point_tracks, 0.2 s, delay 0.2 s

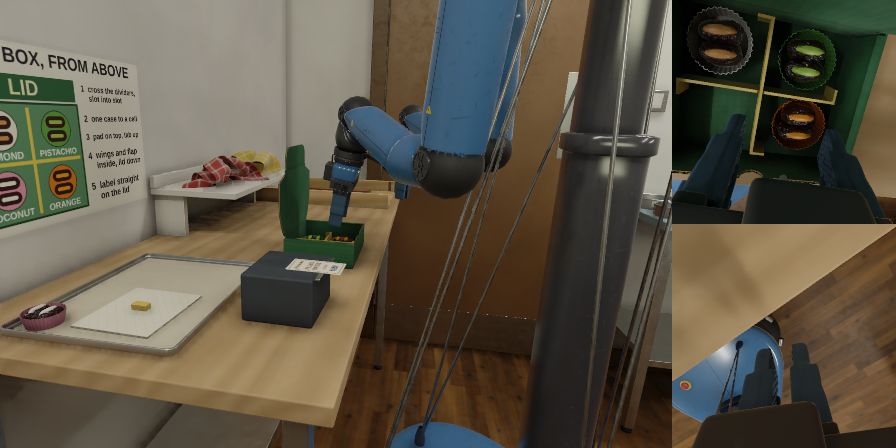R 195 -87 1268, -10 95 29, 58 -18 79, 14. L 5 -18 952, -17 91 37, 19 -34 92, 58. Base. Camera 1100, 3 -97 -24
0: (406.6, 153.3, 1.233)
1: (398.1, 194.4, 1.254)
2: (403.4, 193.0, 1.281)
10: (347.2, 162.9, 0.908)
11: (340.3, 209.3, 0.988)
12: (333.9, 220.5, 0.916)
base: (0.000, 0.000, 0.000)

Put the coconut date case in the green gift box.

0: (406.5, 153.3, 1.233)
1: (398.0, 194.4, 1.254)
2: (403.4, 193.0, 1.281)
10: (345.7, 162.0, 0.904)
11: (338.8, 209.3, 0.983)
12: (332.4, 220.0, 0.911)
